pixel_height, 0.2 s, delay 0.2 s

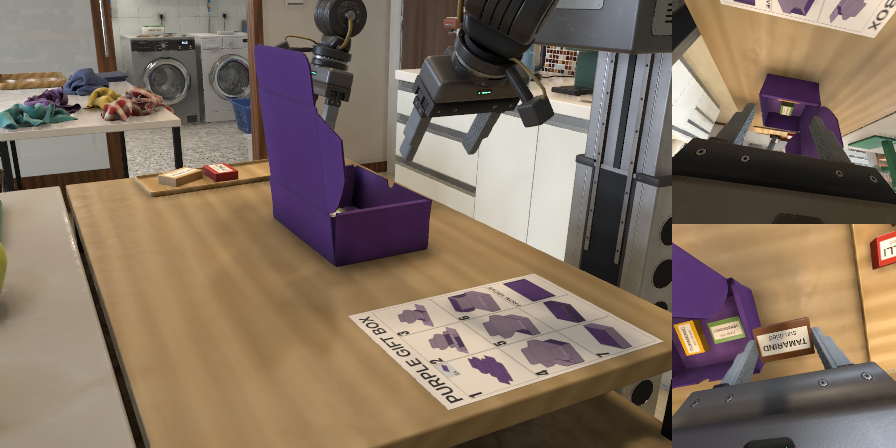R -40 233 1116, -22 97 -11, -45 0 89, 73. L 126 169 760, -21 82 53, -92 1 -38, 77. Base. Camera 351, 0 33 94, 100 0 0

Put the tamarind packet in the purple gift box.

R336148117500500500496 L440145182 B500500500
